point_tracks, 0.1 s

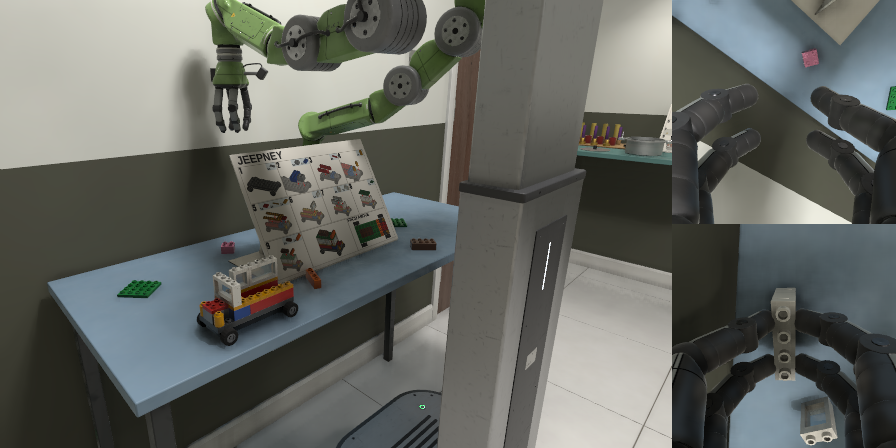R -88 -51 1355, -8 92 39, 82 28 -50, 10, tips 19 -12 146, 18 13 146, -18 13 146, -18 -12 146. L -252 -244 1066, 0 95 31, -16 31 -94, 36, tips 18 26 146, 18 -26 147, -18 -25 147, -18 26 147. Base. Camera 413, 0 -95 -31
0: (309.3, 170.2, 1.309)
1: (303.5, 205.7, 1.363)
2: (310.8, 208.2, 1.348)
3: (0.019, -0.012, 0.146)
4: (0.018, 0.013, 0.146)
5: (-0.018, 0.013, 0.146)
6: (-0.018, -0.012, 0.146)
10: (229.8, 73.5, 1.028)
11: (229.0, 125.7, 1.040)
12: (237.6, 123.6, 1.092)
13: (0.018, 0.026, 0.146)
14: (0.018, -0.026, 0.147)
15: (-0.018, -0.025, 0.147)
16: (-0.018, 0.026, 0.147)
base: (0.000, 0.000, 0.000)

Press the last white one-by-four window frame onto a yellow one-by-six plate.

0: (309.6, 169.2, 1.308)
1: (304.9, 205.1, 1.360)
2: (309.9, 206.8, 1.350)
3: (0.019, 0.003, 0.138)
4: (0.018, -0.011, 0.134)
5: (-0.018, -0.010, 0.135)
6: (-0.018, 0.011, 0.135)
10: (229.8, 73.4, 1.028)
11: (229.0, 125.7, 1.039)
12: (237.7, 123.6, 1.092)
14: (0.018, -0.027, 0.147)
15: (-0.018, -0.026, 0.147)
16: (-0.018, 0.025, 0.147)
